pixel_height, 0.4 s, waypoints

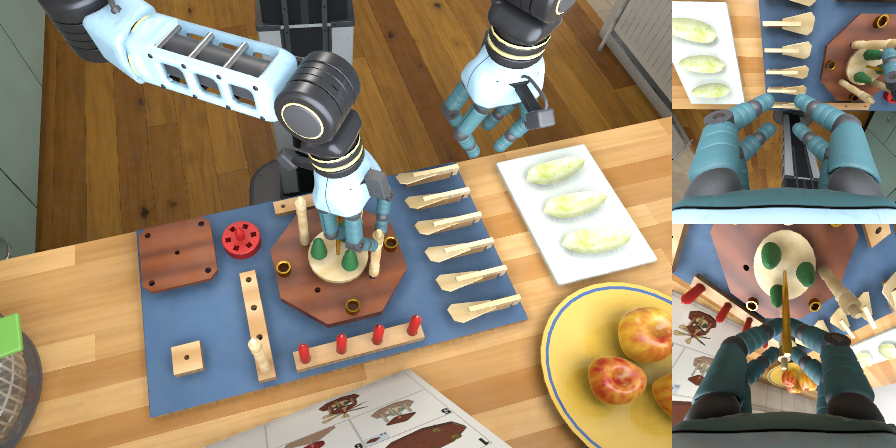R 33 585 335, 24 96 -13, 48 0 88, 0, tips 19 -5 130, 19 6 130, -19 13 131, -19 -13 131. L 183 509 432, 0 100 0, -97 -1 -25, 20, tips 19 18 131, 19 -18 131, -19 -17 131, -19 18 131. Base. Camera 738, 0 86 51, 100 0 0

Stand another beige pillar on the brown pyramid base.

R362232148t500505498i500491496m500489495r500511495 L481134230500500500501t500500500i500500500m500500500r500500500
